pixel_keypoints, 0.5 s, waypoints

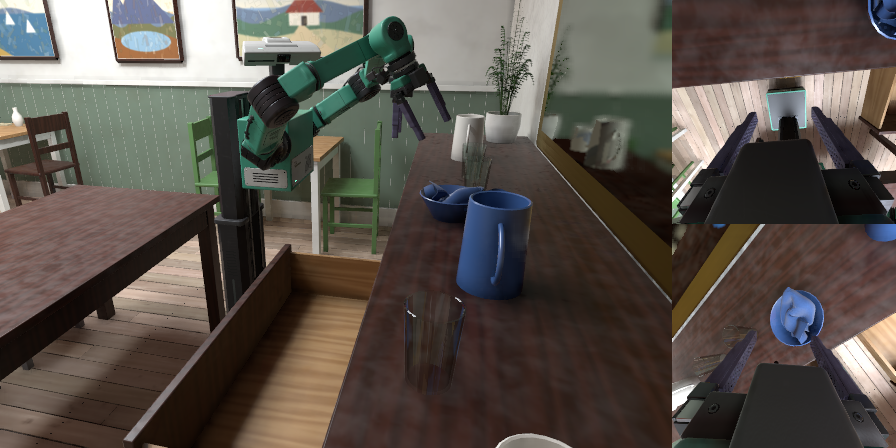R 231 -234 1057, 50 82 27, -74 57 -35, 80. L 179 -274 1311, 0 93 37, -23 36 -90, 80. Camera 1401, 0 -93 -37

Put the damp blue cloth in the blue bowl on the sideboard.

done
